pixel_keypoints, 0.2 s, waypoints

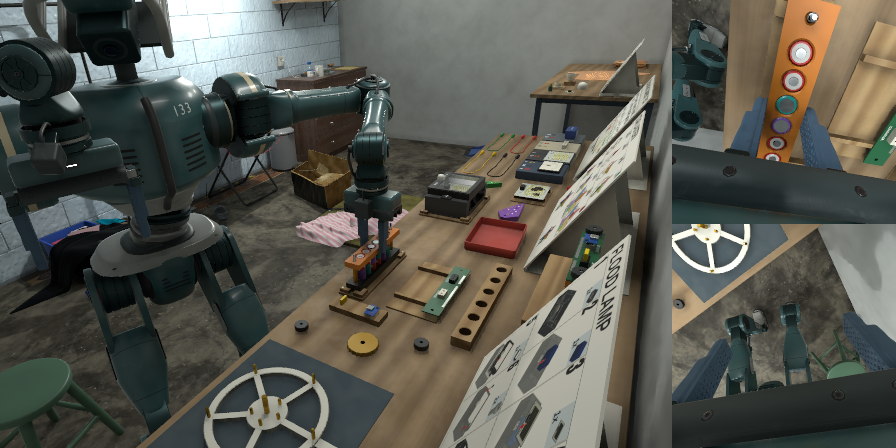R -306 23 561, 6 90 44, -80 30 -51, 110. L 80 42 940, 6 90 43, 83 19 -52, 34. Base. Camera 1328, -6 -90 -44

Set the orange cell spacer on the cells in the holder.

R228389500 L535451501551534496522523505 B500500500
